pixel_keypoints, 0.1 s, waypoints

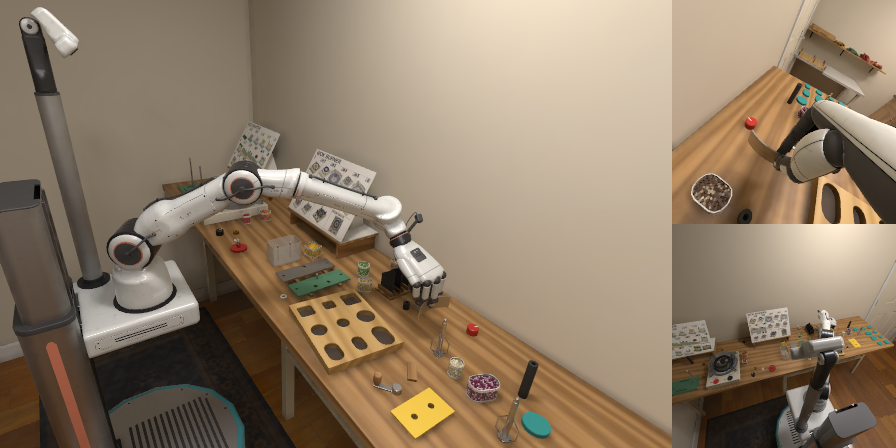R 274 230 1117, 13 88 45, 56 31 -77, 0, tips 22 56 176, 23 74 178, 9 64 89, -14 60 80, -31 59 72. Base. Camera 748, 5 -91 -41

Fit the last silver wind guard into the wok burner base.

R590546487589595487594599486t502517494i503483493m500500500r500500500l501500500 B500500501
